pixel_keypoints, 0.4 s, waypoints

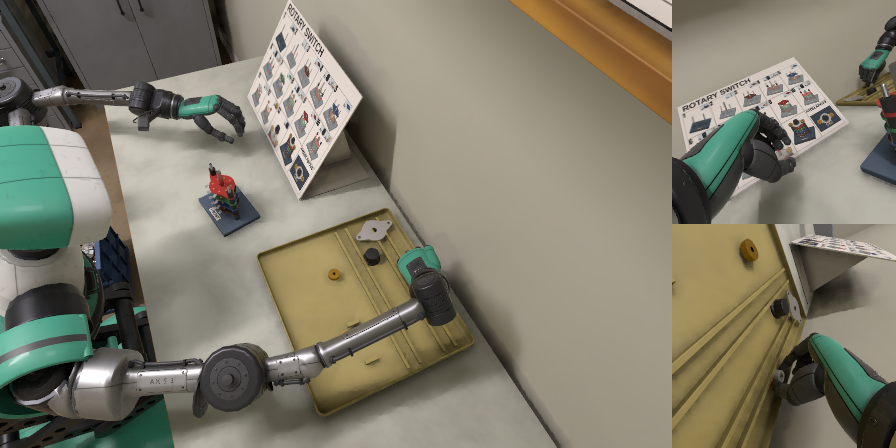R 184 117 884, 43 33 84, -43 -74 52, 7, tips 15 30 124, 15 62 125, 6 43 74, -10 40 66, -21 39 59. L -252 -221 1039, 63 57 53, -78 47 42, 20, tips 15 -30 124, 21 -64 125, 4 -65 125, -12 -65 122, -27 -67 109. Base. Camera 806, 2 -58 -82

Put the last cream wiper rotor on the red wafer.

R570557496589586499583574495t502512496i502488496m500500495r500500496l501501497 L359313500392373501404358498t500500500i500500500m500500500r500500500 B500500500
